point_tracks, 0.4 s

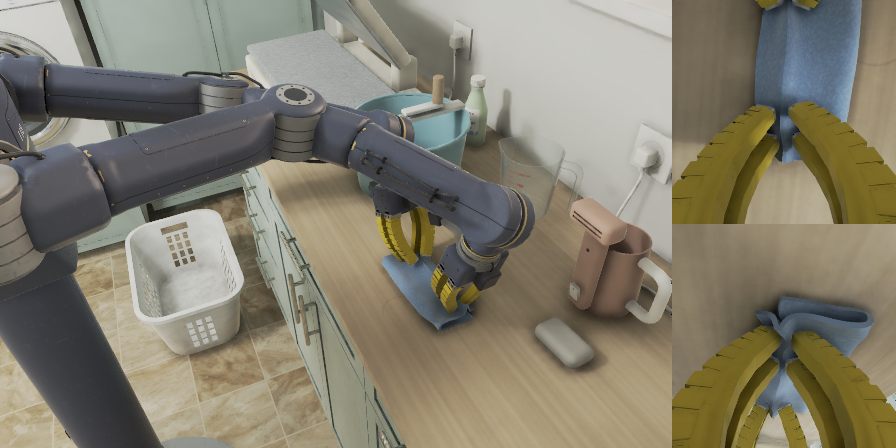R 205 131 974, -9 60 80, -89 31 -34, 6. L 151 63 1060, 26 92 29, -83 37 -42, 12. Camera 740, -7 -78 -63
0: (471.2, 260.2, 0.879)
1: (457.3, 294.6, 0.979)
2: (445.4, 299.8, 0.970)
10: (399.4, 197.3, 1.026)
11: (407.3, 259.0, 1.054)
12: (420.0, 252.6, 1.067)

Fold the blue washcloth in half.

0: (469.1, 257.1, 0.871)
1: (455.3, 292.2, 0.971)
2: (443.8, 297.0, 0.963)
10: (398.8, 194.3, 1.021)
11: (407.6, 255.9, 1.050)
12: (418.4, 250.5, 1.060)
